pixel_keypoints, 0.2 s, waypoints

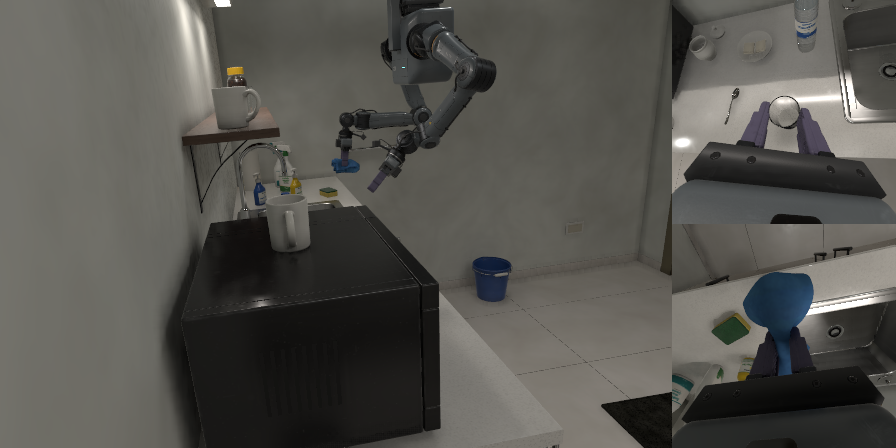R 40 -299 2284, -5 96 28, 17 29 -94, 20. L 132 -132 1681, -61 79 -2, -1 1 100, 40. Base. Camera 1509, -8 -95 -30

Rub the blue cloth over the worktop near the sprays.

R509371500506407497508408503 L555405500 B503436500
